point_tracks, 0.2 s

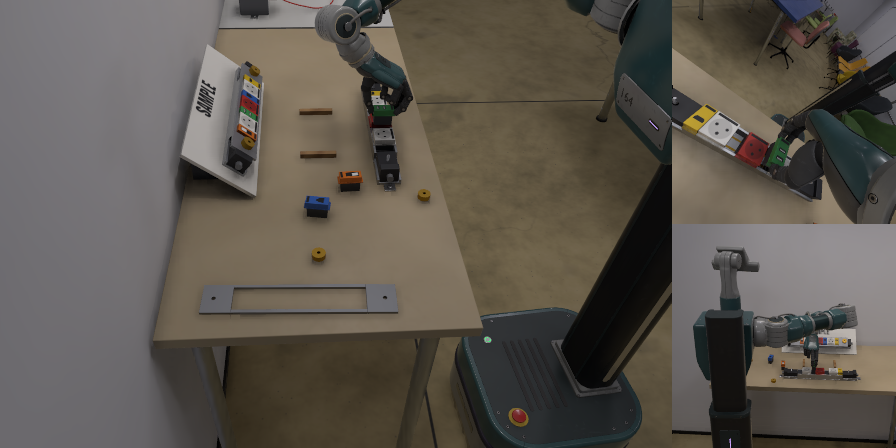R 104 -254 1191, -1 72 69, 100 -3 5, 39, tips 15 20 124, 23 74 125, 6 75 125, -11 43 56, -22 42 51. Base. Camera 744, 2 -71 -70
0: (386.8, 55.5, 1.107)
1: (369.0, 107.0, 1.189)
2: (395.9, 106.4, 1.192)
3: (0.015, 0.020, 0.124)
4: (0.023, 0.074, 0.125)
5: (0.006, 0.075, 0.125)
6: (-0.011, 0.043, 0.056)
7: (-0.022, 0.042, 0.051)
base: (0.000, 0.000, 0.000)

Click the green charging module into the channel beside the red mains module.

0: (386.5, 57.7, 1.110)
1: (372.2, 108.8, 1.192)
2: (392.3, 108.5, 1.194)
3: (0.019, 0.052, 0.114)
4: (0.022, 0.058, 0.121)
5: (0.006, 0.057, 0.119)
6: (-0.010, 0.043, 0.056)
7: (-0.021, 0.041, 0.051)
